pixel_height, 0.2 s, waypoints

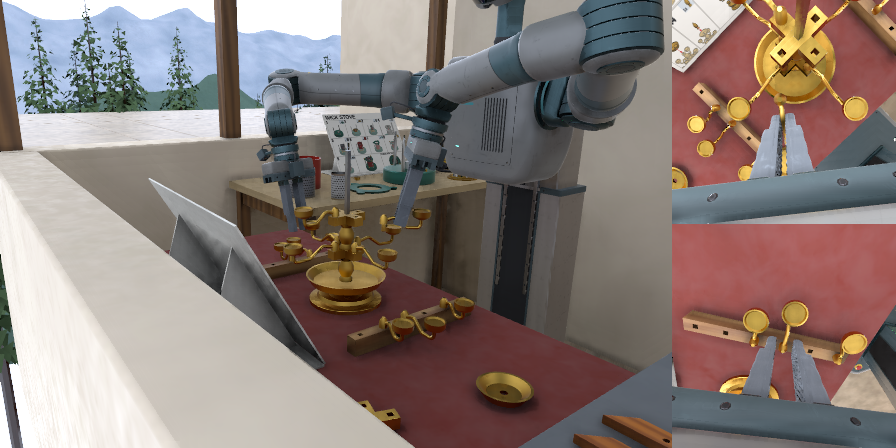R -91 360 1291, 17 97 -19, 75 -1 66, 22. L 133 270 1032, -24 97 1, 2 0 100, 6. Base. Camera 463, 0 26 96, 100 -1 0

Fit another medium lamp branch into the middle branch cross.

R299232081500511500500 L390208208500478500494 B500500500
